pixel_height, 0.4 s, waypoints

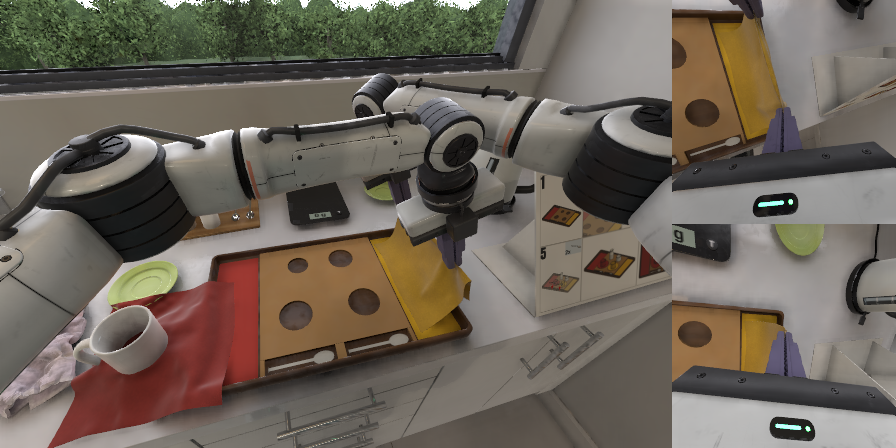R 155 346 482, 35 92 19, 91 -38 17, 2. L 204 339 321, 35 92 18, 91 -39 17, 2. Base. Head -3 39. Camera 465, 0 63 78, 100 0 0

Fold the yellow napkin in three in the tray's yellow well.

R404208118500500500498 L451258125500500500498 B500500500
